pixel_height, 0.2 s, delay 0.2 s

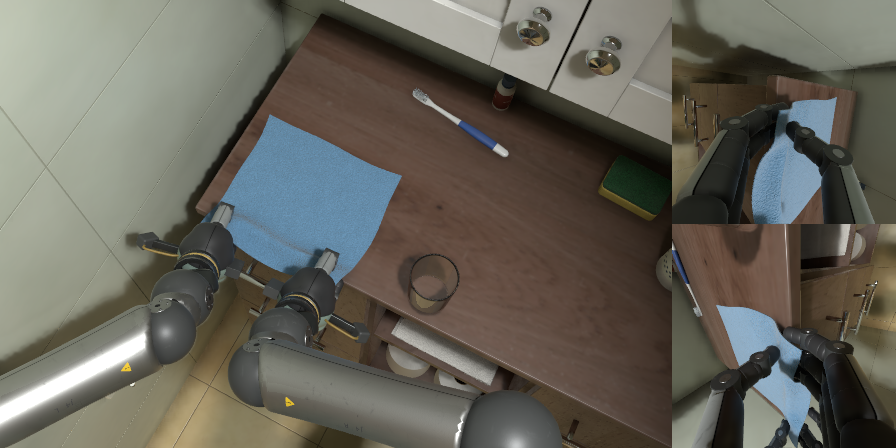R -15 1116 371, 22 76 61, -36 64 -68, 4, tips 0 -13 145, 23 9 147, 0 8 147, -23 8 147. L -170 1117 452, 9 68 72, 33 -71 62, 0, tips 0 10 146, 23 -4 147, 0 -7 148, -23 -41 147. Camera 1142, 0 93 37, 100 0 0

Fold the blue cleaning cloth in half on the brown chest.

R324275026500500500496t500509500i500492500m500493500r500493500 L222224024t500490497i500506499m500508497r500506500
